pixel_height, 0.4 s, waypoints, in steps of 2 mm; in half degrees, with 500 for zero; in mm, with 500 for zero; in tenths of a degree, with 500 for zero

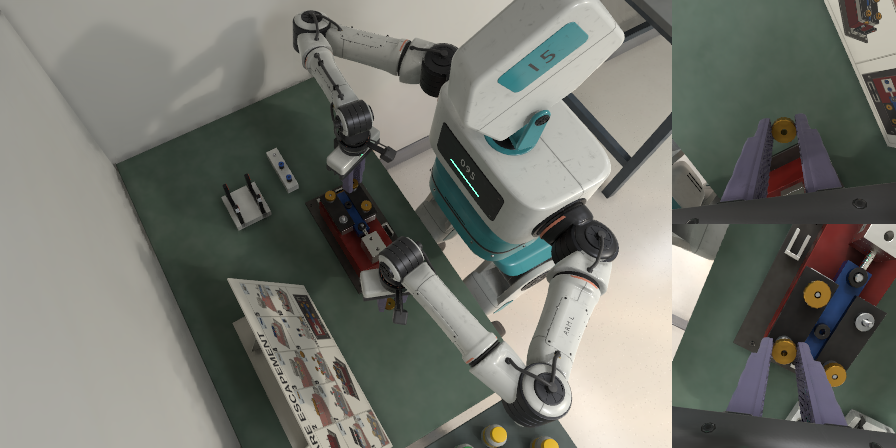R 26 1164 656, 0 100 0, -65 0 -76, 25. L 100 1141 345, 0 100 0, -99 0 -15, 25. Base. Camera 2118, -1 91 42, 100 1 0

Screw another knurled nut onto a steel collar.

R352182476500500500475 L389303489500500500475 B500500500
